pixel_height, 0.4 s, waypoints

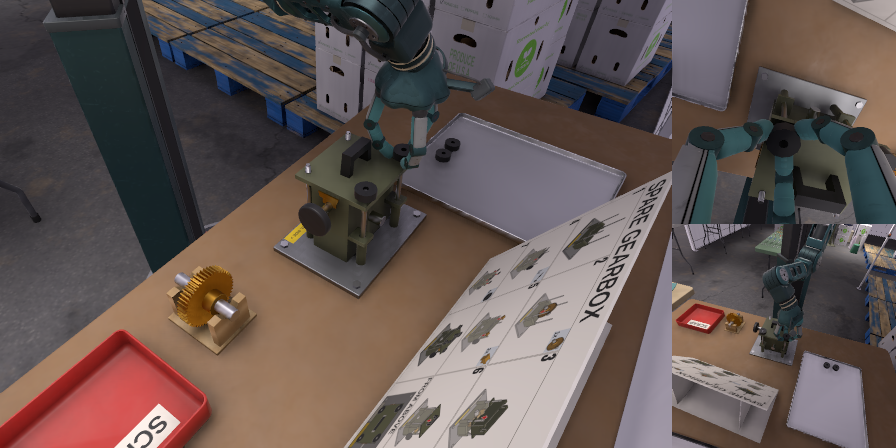R 103 409 564, 0 100 1, -75 0 -66, 23, tips 0 -20 151, 17 10 151, -17 10 150. Base. Camera 571, 1 70 71, 100 -1 0

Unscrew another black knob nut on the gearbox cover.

R403150164500501500504t500497500i502501501m498501501 B500500500
